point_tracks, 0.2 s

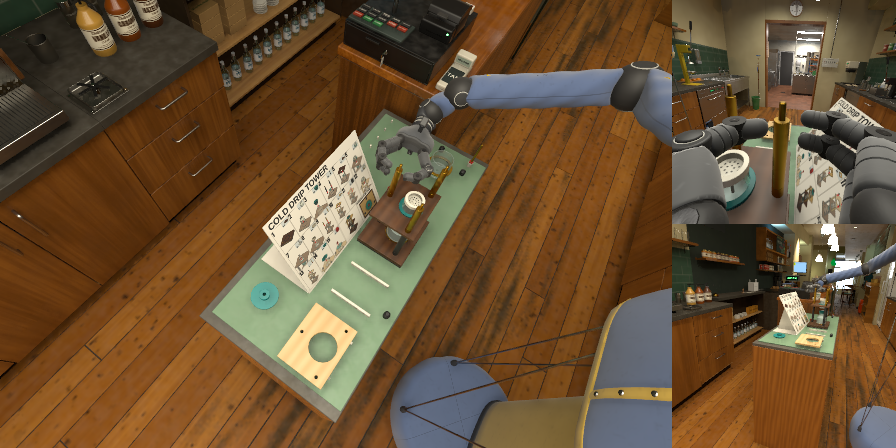R 163 -135 953, -47 78 -42, -88 -45 16, 36, tips 0 -30 159, 15 29 160, -15 28 160. Base. Camera 1910, 8 -47 -88
0: (411.9, 143.2, 1.003)
1: (404.4, 177.8, 0.948)
2: (385.6, 169.0, 0.957)
3: (0.000, -0.030, 0.159)
4: (0.015, 0.029, 0.160)
5: (-0.015, 0.028, 0.160)
base: (0.000, 0.000, 0.000)

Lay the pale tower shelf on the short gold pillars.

0: (416.0, 133.7, 0.968)
1: (408.5, 169.0, 0.913)
2: (389.0, 160.0, 0.922)
5: (-0.015, 0.029, 0.160)
